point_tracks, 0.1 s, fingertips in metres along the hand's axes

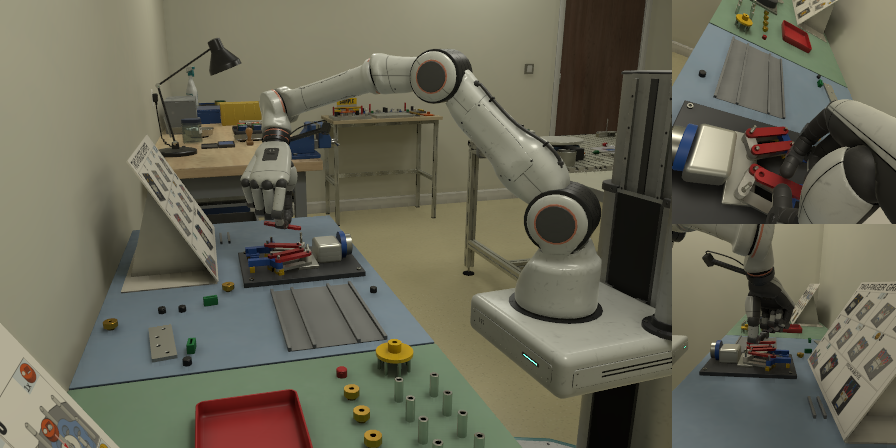R -116 8 1308, 8 96 28, -16 28 -94, 1, tips 24 51 155, 26 82 157, 10 64 90, -15 61 80, -31 59 73. Base. Camera 1264, -2 -96 -28
0: (277.9, 174.4, 1.275)
1: (284.6, 225.2, 1.317)
2: (282.3, 227.9, 1.298)
3 thumb: (0.024, 0.051, 0.155)
4 index: (0.026, 0.082, 0.157)
5 middle: (0.010, 0.064, 0.090)
6 ring: (-0.015, 0.061, 0.080)
7 little: (-0.031, 0.059, 0.073)
base: (0.000, 0.000, 0.000)

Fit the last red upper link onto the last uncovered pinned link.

0: (280.6, 174.4, 1.282)
1: (286.8, 224.9, 1.325)
2: (284.6, 227.5, 1.306)
3 thumb: (0.025, 0.060, 0.151)
4 index: (0.027, 0.073, 0.153)
5 middle: (0.009, 0.064, 0.090)
7 little: (-0.030, 0.059, 0.073)
